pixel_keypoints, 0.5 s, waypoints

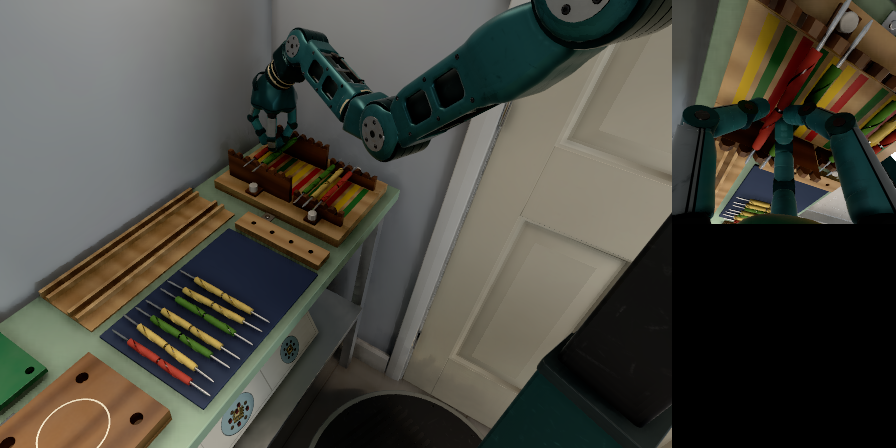R -138 -178 1004, -11 74 67, 85 42 -32, 11, tips 0 -24 151, 7 4 151, -7 4 152. Base. Camera 653, 10 -73 -67

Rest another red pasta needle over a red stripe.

R438306501429374504447386498t500502500i515508506m486508504 B500500500
